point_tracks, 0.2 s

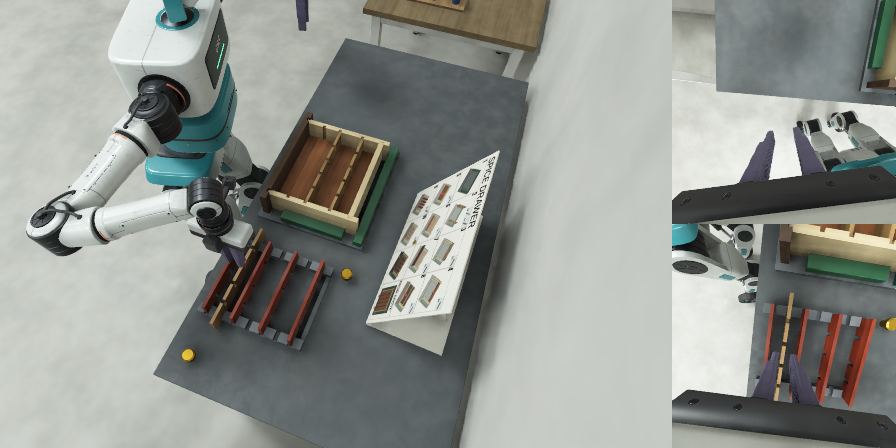R -239 83 1002, 0 50 86, 93 31 -18, 20. L -101 -633 1326, 0 51 86, -13 85 -50, 34. Base. Camera 1021, 0 -51 -86
0: (222.5, 233.4, 0.899)
1: (226.7, 255.2, 1.006)
2: (241.7, 260.6, 0.999)
10: (300.0, -17.3, 1.223)
11: (301.2, 26.3, 1.313)
12: (304.1, 15.6, 1.340)
base: (0.000, 0.000, 0.000)

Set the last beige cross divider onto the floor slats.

0: (222.3, 241.3, 0.914)
1: (226.2, 262.1, 1.021)
2: (241.0, 267.6, 1.014)
10: (300.0, -17.2, 1.223)
11: (301.2, 26.3, 1.313)
12: (304.2, 15.7, 1.340)
